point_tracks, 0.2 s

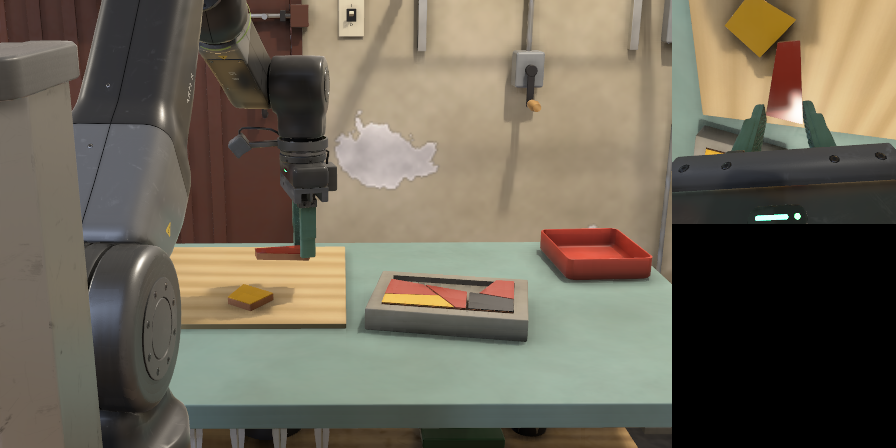R -45 28 1193, 1 96 27, -23 -27 94, 39. Base. Camera 436, -1 -96 -28
0: (301.9, 159.2, 1.160)
1: (307.5, 248.9, 1.165)
2: (299.3, 236.9, 1.220)
base: (0.000, 0.000, 0.000)

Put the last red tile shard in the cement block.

0: (331.7, 159.1, 1.154)
1: (334.1, 248.7, 1.161)
2: (330.4, 237.7, 1.211)
